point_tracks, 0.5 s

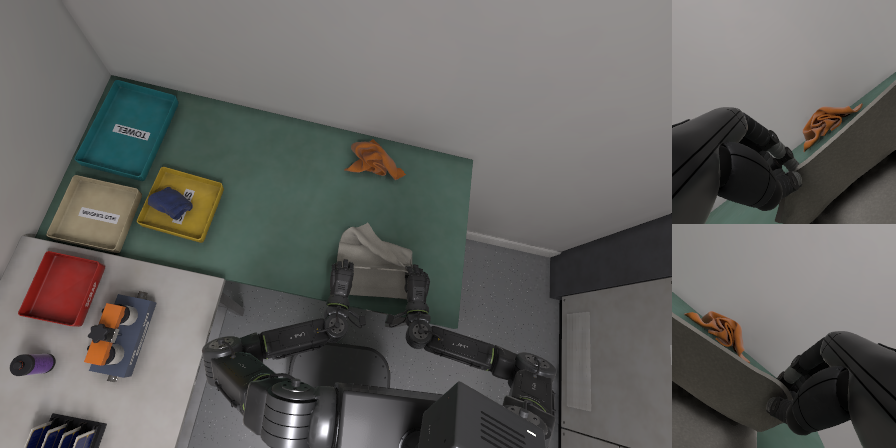R 222 147 1181, -5 -40 92, 15 -91 -39, 0, tips 14 36 103, 17 49 106, 2 48 106, -11 41 103, -23 44 92. L 35 131 1165, 6 -38 92, -17 91 39, 0, tips 15 -37 103, 19 -48 105, 3 -45 105, -11 -40 102, -23 -43 92. Base. Camera 1213, 11 -30 -95
0: (416.5, 292.5, 1.071)
1: (406.1, 273.4, 1.185)
2: (407.6, 267.7, 1.177)
3: (0.014, 0.036, 0.103)
4: (0.017, 0.049, 0.106)
5: (0.002, 0.048, 0.106)
6: (-0.011, 0.041, 0.103)
7: (-0.023, 0.044, 0.092)
10: (344.9, 287.3, 1.054)
11: (345.9, 269.0, 1.168)
12: (347.1, 263.3, 1.161)
13: (0.015, -0.037, 0.103)
14: (0.019, -0.048, 0.105)
15: (0.003, -0.045, 0.105)
16: (-0.011, -0.040, 0.102)
17: (-0.023, -0.043, 0.092)
base: (0.000, 0.000, 0.000)

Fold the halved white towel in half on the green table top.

0: (415.8, 296.2, 1.075)
1: (405.6, 275.6, 1.187)
2: (407.1, 270.1, 1.179)
3: (0.015, 0.051, 0.096)
4: (0.016, 0.037, 0.101)
5: (0.003, 0.041, 0.102)
6: (-0.011, 0.042, 0.102)
10: (344.2, 291.4, 1.058)
11: (345.5, 271.7, 1.171)
12: (346.7, 266.1, 1.163)
13: (0.015, -0.051, 0.096)
14: (0.017, -0.036, 0.101)
15: (0.004, -0.041, 0.103)
